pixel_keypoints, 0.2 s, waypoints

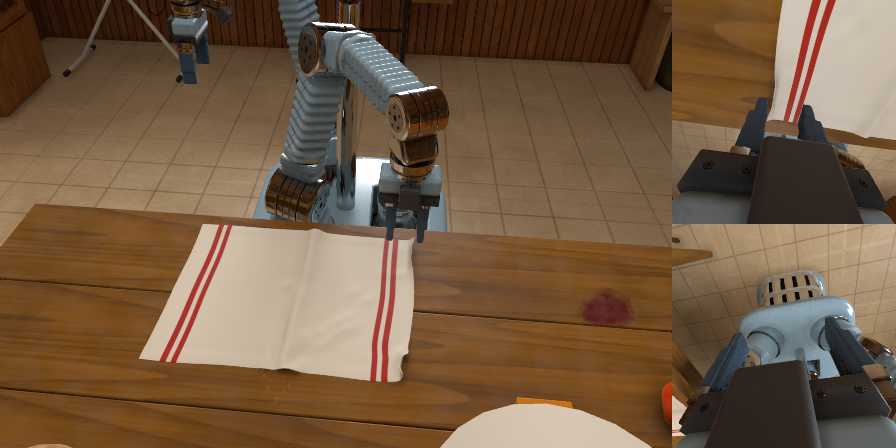R -314 -352 1391, 0 78 63, 10 -63 77, 94. L 117 12 1040, -1 78 63, -99 -8 8, 39. Camera 1490, 1 -78 -63

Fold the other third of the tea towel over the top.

R353188500 L575438513551521512585526512
